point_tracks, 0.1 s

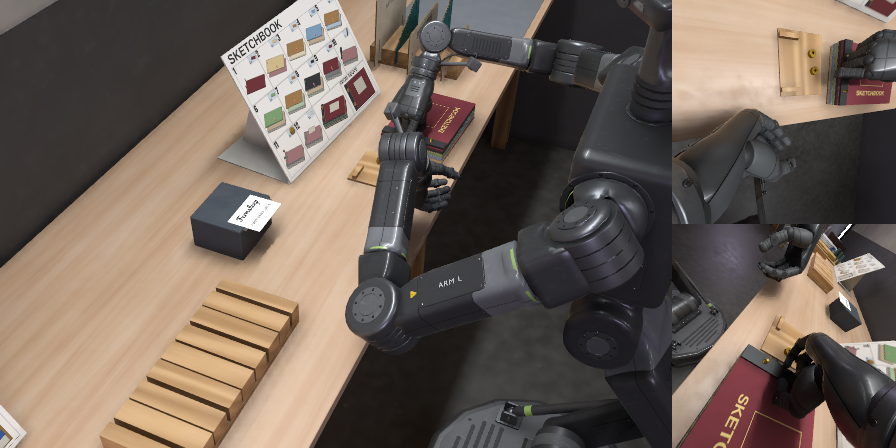R 174 -186 1697, -1 76 65, -47 57 -67, 9, tips 17 30 106, 18 63 107, 6 45 63, -11 43 56, -22 42 51. L 219 -86 1502, 83 1 56, 51 -45 -73, 18, tips 15 -30 125, 21 -64 126, 4 -63 126, -12 -64 122, -27 -66 109. Base. Camera 1016, 0 -75 -66
0: (417.6, 91.8, 1.619)
1: (416.0, 135.7, 1.707)
2: (410.8, 142.2, 1.687)
3: (0.017, 0.030, 0.106)
4: (0.018, 0.063, 0.107)
5: (0.006, 0.045, 0.063)
6: (-0.011, 0.043, 0.056)
7: (-0.022, 0.042, 0.051)
10: (398.8, 176.3, 1.435)
11: (452.7, 174.3, 1.488)
12: (440.6, 184.0, 1.516)
13: (0.015, -0.030, 0.125)
14: (0.021, -0.064, 0.126)
15: (0.004, -0.063, 0.126)
16: (-0.012, -0.064, 0.122)
17: (-0.027, -0.066, 0.109)
base: (0.000, 0.000, 0.000)

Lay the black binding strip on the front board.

0: (417.8, 92.4, 1.620)
1: (415.5, 137.2, 1.705)
2: (411.8, 141.7, 1.691)
3: (0.018, 0.037, 0.103)
4: (0.020, 0.055, 0.104)
5: (0.006, 0.045, 0.064)
10: (398.9, 176.3, 1.435)
11: (452.7, 174.3, 1.488)
12: (440.6, 184.0, 1.516)
14: (0.021, -0.063, 0.126)
15: (0.004, -0.064, 0.126)
